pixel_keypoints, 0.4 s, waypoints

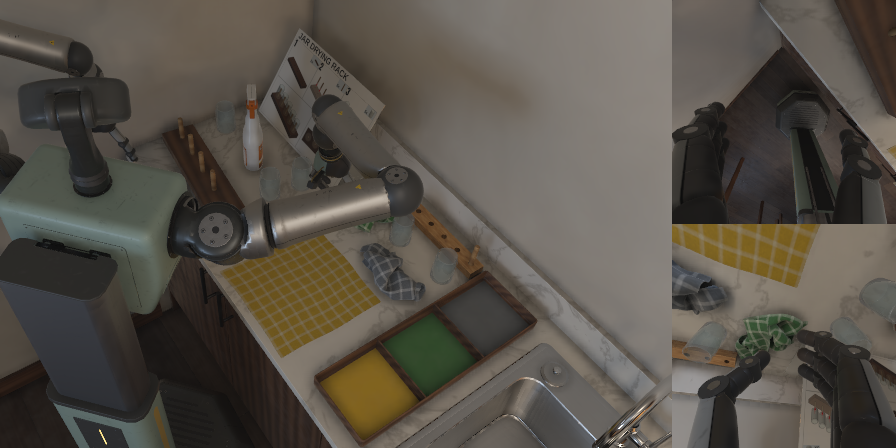R -2 -106 1714, 6 44 90, -85 -44 27, 31, tips 0 -25 145, 23 23 147, 0 23 147, -23 23 146. L -600 -192 1708, -7 64 76, 97 22 -9, 126, tips 0 76 145, 23 -74 147, 0 -74 147, -23 -74 147. Base. Camera 2320, 8 -64 -76

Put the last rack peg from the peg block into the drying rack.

R547429491555472490544458491t500500501i500500500m500500500r500500500 L261336500 B500500500
